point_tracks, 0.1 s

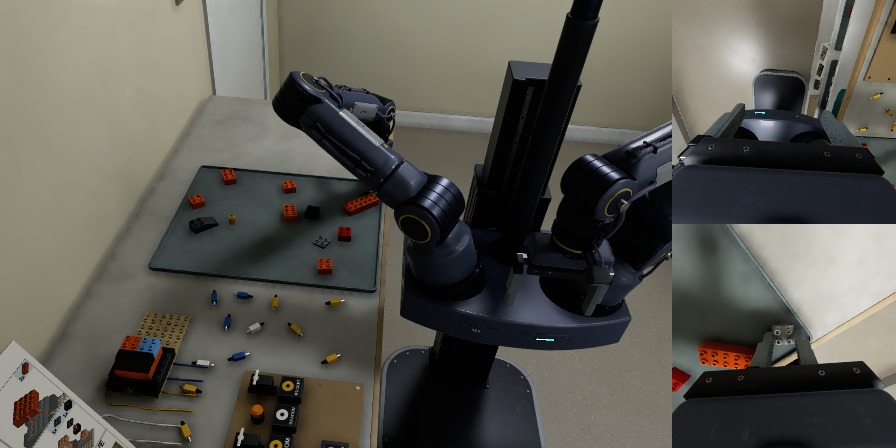R 95 -111 1520, -3 77 64, 63 -48 61, 30. L 335 122 879, -4 77 64, -99 -11 7, 110. Base. Camera 906, 4 -77 -64
0: (373.4, 144.5, 1.443)
1: (364.4, 186.4, 1.505)
2: (375.3, 178.3, 1.535)
10: (571.5, 243.8, 0.802)
11: (506.3, 295.9, 0.883)
12: (590.5, 305.5, 0.874)
base: (0.000, 0.000, 0.000)

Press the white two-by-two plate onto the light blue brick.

0: (373.3, 144.8, 1.445)
1: (364.4, 186.7, 1.506)
2: (375.2, 178.6, 1.537)
10: (571.7, 243.8, 0.802)
11: (506.4, 295.8, 0.883)
12: (590.6, 305.5, 0.874)
base: (0.000, 0.000, 0.001)
